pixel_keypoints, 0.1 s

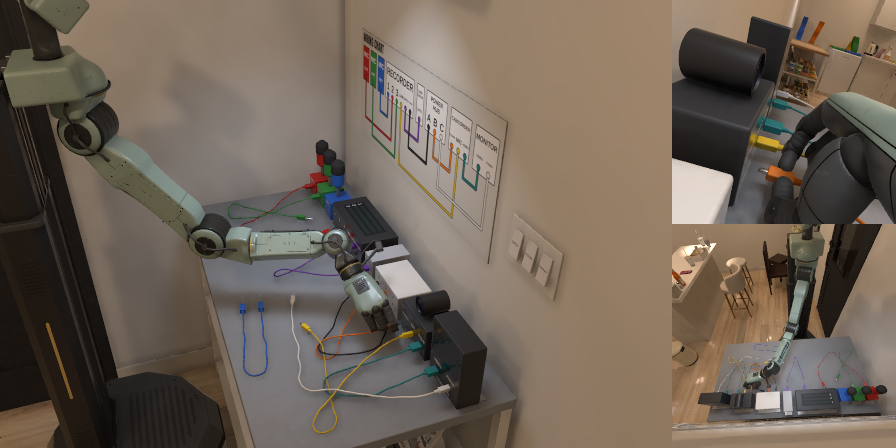R 142 271 1605, 43 84 32, 18 26 -95, 0, tips 23 41 128, 27 67 131, 8 54 75, -14 52 67. Base. Camera 1894, -1 -85 -52

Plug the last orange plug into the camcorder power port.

R535599500555653498556656503t504516492i501485490m500500500r500500500 B500500500
